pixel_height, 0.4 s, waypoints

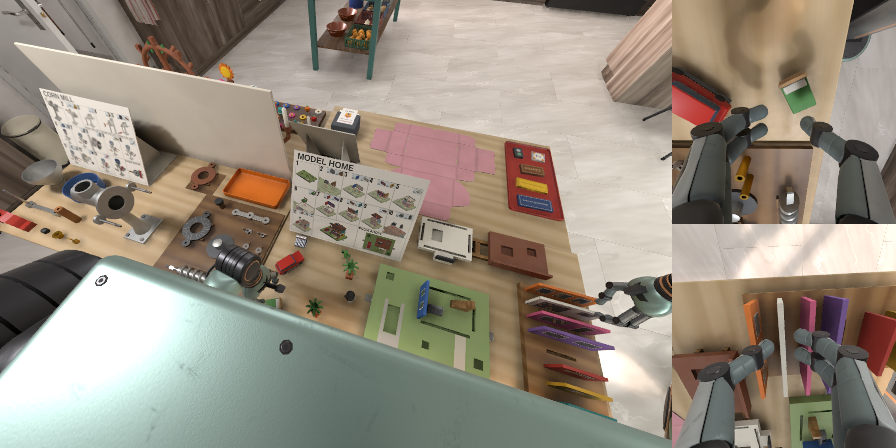R 714 662 131, -1 100 -5, -30 -5 -95, 22, tips 0 -20 145, 12 19 147, -12 19 147. L -211 721 188, 0 100 0, -34 0 -94, 35, tips 0 27 145, 12 -25 146, -12 -26 146. Base. Camera 770, 0 86 51, 100 0 0

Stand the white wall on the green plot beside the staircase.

R588310063500500501499t500500500i500500500m500500500 L265292048500500500500t500501500i500500500m500501500
